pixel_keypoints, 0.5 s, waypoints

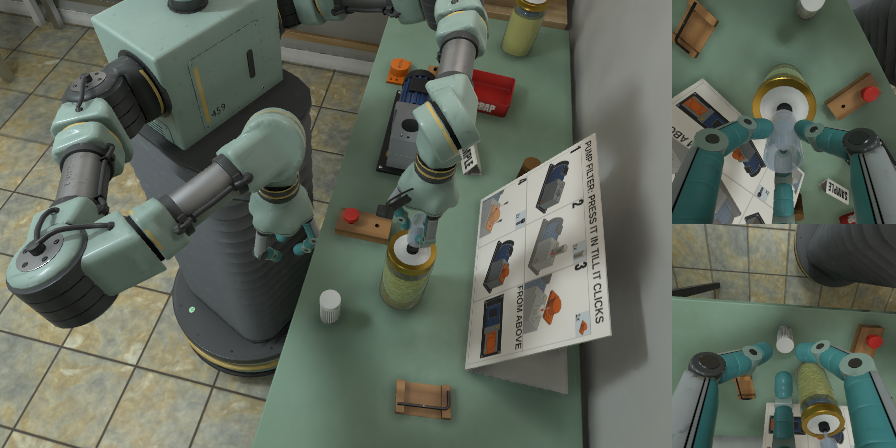R -83 35 816, -2 57 82, 64 -62 45, 26, tips 0 -21 147, 18 10 147, -18 10 147. L 140 6 851, -2 57 82, -92 -34 21, 25, tips 0 19 146, 18 -10 146, -18 -11 146. Base. Camera 943, 2 -57 -82

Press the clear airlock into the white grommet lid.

R443464500440542501457518499i500500500m500500500 L592438507571501504588509508t500478488i471515481m528517481 B500500500
